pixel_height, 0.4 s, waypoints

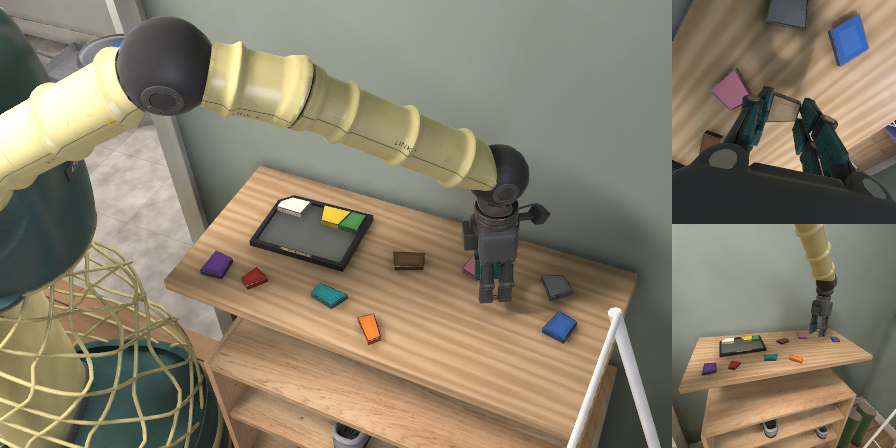R 154 1013 856, 1 100 0, 1 0 -100, 37. Base. Camera 1076, -7 71 70, 100 10 0

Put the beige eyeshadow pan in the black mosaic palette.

R457257080501448501496 B500500500
